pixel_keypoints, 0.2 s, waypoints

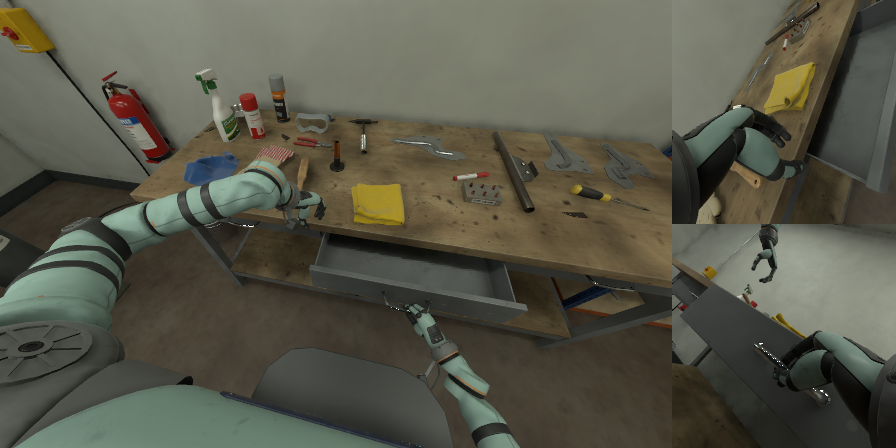R 203 248 644, -35 -13 93, -16 -97 -20, 0, tips 13 40 102, 17 48 103, 4 34 100. L -62 -10 594, 1 63 78, -67 58 -46, 30, tips 13 -18 104, 18 -61 105, 3 -61 105. Base. Head 12 48. Camera 702, -1 -63 -78

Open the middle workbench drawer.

R602677473569644479569630476t501528483i500481490m501495496 L471442499468502496484484502t500500500i500500500m500499500 E501500
